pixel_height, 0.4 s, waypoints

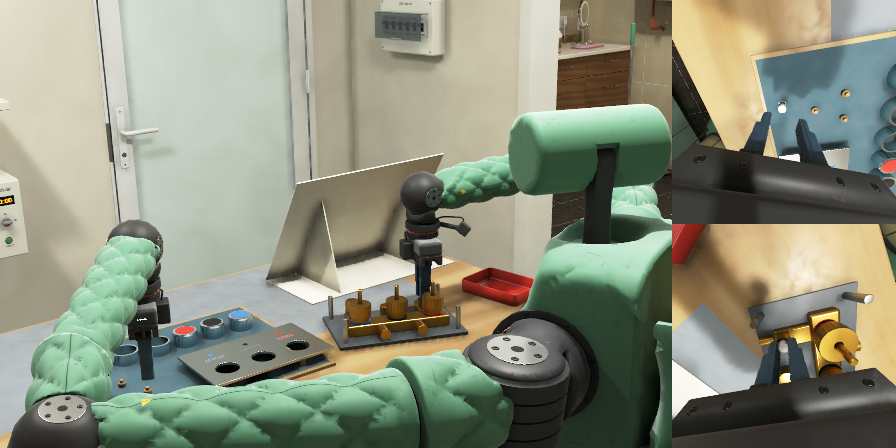R 158 680 1750, 0 100 0, 23 0 -97, 13. L -333 649 1367, 0 100 0, -23 0 97, 35. Camera 737, -1 29 96, 100 3 0

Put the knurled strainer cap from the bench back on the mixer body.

R422290057501501500516 L146366088500498500500
